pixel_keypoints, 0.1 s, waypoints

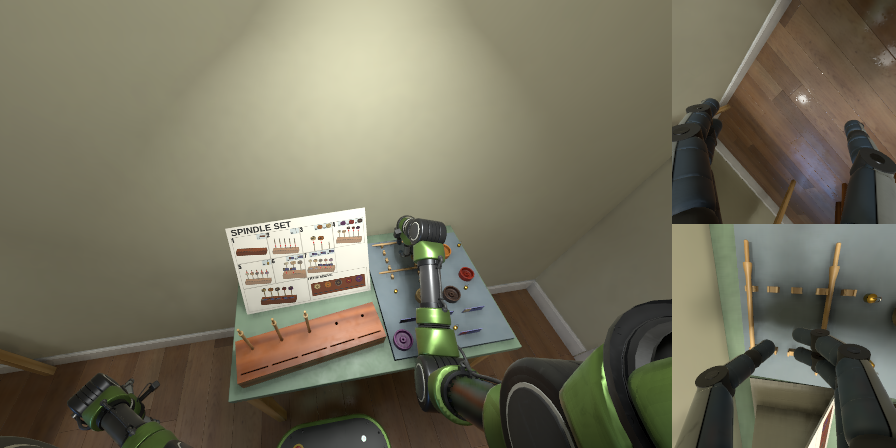R 231 78 936, 4 50 86, 29 82 -49, 18, tips 0 -18 145, 12 17 147, -12 17 146. L -595 550 815, -33 41 85, 67 74 -9, 126, tips 0 75 145, 12 -74 147, -12 -74 147. Base. Head -9 49. Camera 1657, 0 -66 -75

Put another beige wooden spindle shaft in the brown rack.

R568495556560520542563529546t500501500i500500500m500498500 L293777500 B500500500
